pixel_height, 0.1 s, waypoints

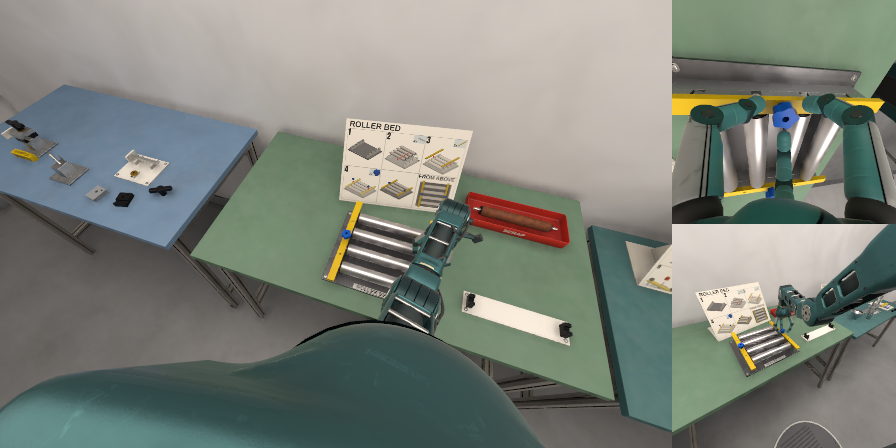R 288 776 404, -14 98 -15, -66 -21 -72, 48, tips 0 -32 153, 28 16 152, -28 16 152. Base. Camera 861, 0 83 56, 100 0 0

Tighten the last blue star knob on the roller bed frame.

R428256085500502500501i500501500m500500500 B500500500
